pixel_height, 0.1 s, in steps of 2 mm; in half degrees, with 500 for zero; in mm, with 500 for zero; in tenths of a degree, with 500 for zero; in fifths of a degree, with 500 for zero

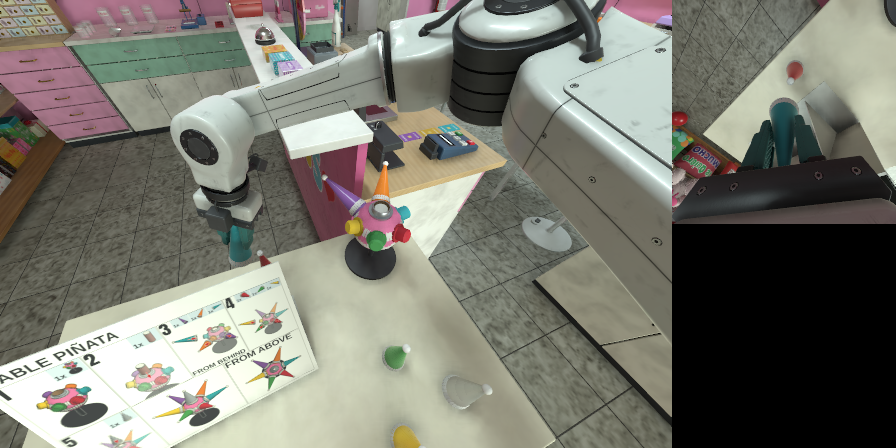R -199 377 258, -19 98 -6, 97 18 -19, 31. Base. Head -20 52. Camera 1399, 0 79 62, 100 0 0

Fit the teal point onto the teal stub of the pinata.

R255222528495499512469 B500500500 E500499
